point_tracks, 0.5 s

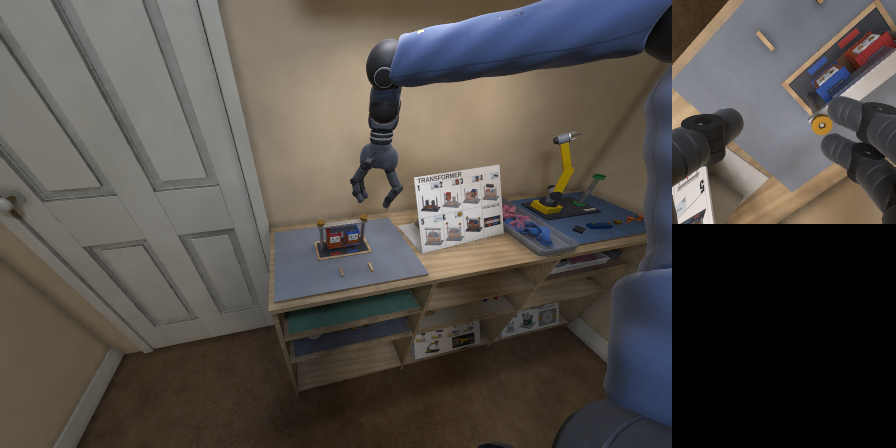R 123 -82 716, 0 81 59, -83 -33 45, 60, tips 0 -42 176, 15 41 178, -15 40 178. Camera 627, 0 -81 -59
0: (377.5, 161.0, 0.645)
1: (385.0, 200.9, 0.698)
2: (362.4, 194.1, 0.734)
3: (0.000, -0.042, 0.176)
4: (0.015, 0.041, 0.178)
5: (-0.015, 0.040, 0.178)

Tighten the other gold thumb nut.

done
